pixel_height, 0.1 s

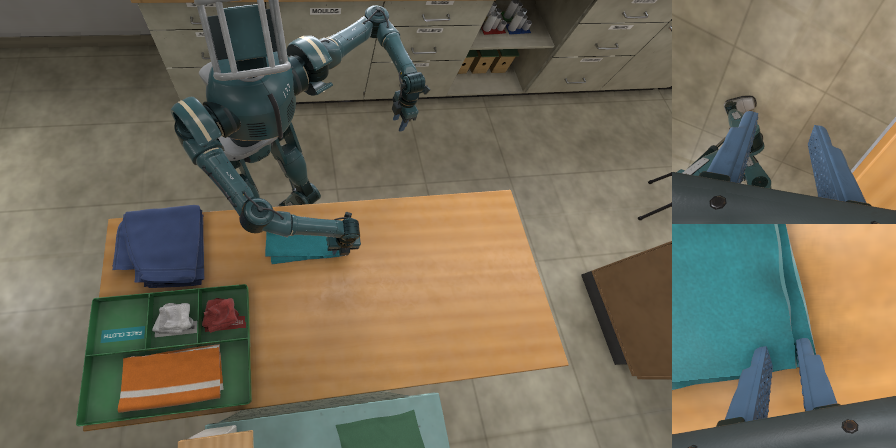R 116 1304 436, -8 100 -1, 99 9 11, 22. L 337 1147 909, 0 100 -1, 35 -1 -94, 44. Base. Camera 1323, 7 92 38, 100 -8 0

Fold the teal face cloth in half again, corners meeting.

R338250017 L398122175
